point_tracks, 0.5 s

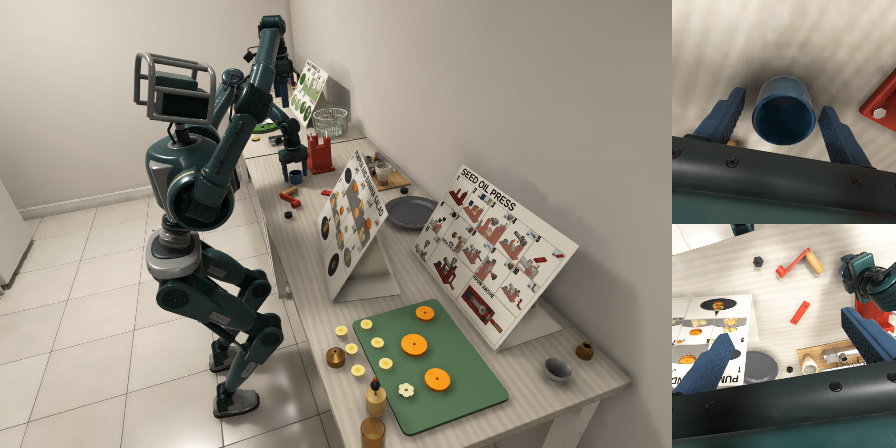R -174 -403 1308, 5 83 55, -30 -51 80, 110. L -166 -199 1684, 5 83 56, 84 -34 43, 76. Base. Camera 785, -5 -83 -55
0: (275.8, 58.0, 1.241)
1: (284.9, 103.0, 1.256)
2: (276.9, 92.2, 1.360)
10: (291.6, 147.8, 1.617)
11: (304.8, 171.6, 1.704)
12: (284.5, 178.2, 1.663)
base: (0.000, 0.000, 0.000)

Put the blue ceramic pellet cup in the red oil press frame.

0: (275.7, 58.0, 1.241)
1: (284.8, 103.0, 1.256)
2: (276.8, 92.2, 1.360)
10: (291.7, 149.0, 1.620)
11: (304.1, 172.9, 1.705)
12: (285.5, 179.1, 1.668)
